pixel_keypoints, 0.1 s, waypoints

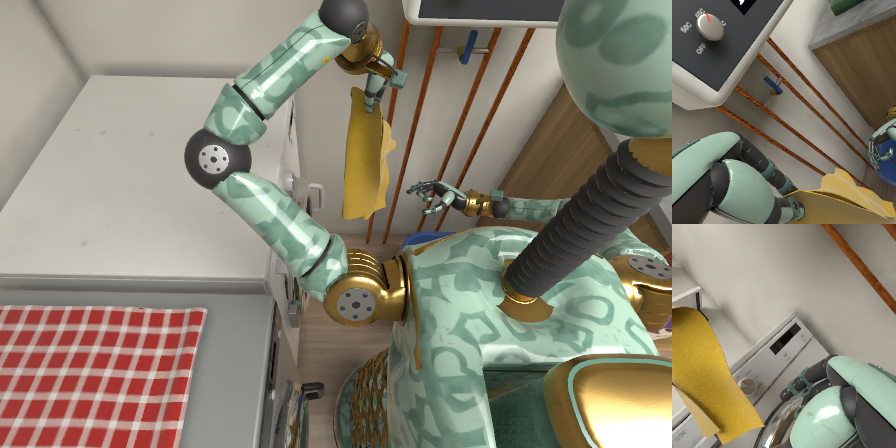R 195 -54 835, -89 36 -26, -45 -75 49, 34, tips 13 8 104, 13 72 106, 5 37 62. L 63 -200 587, -2 55 83, -48 72 -49, 0, tips 10 -30 105, 14 -41 105, 5 -37 52. Camera 1439, 2 -56 -83

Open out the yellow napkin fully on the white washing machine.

R621439500588478498574450503t500497500i500502500m500500500 L548211481535325485542316483t505477491i504521489m500500501
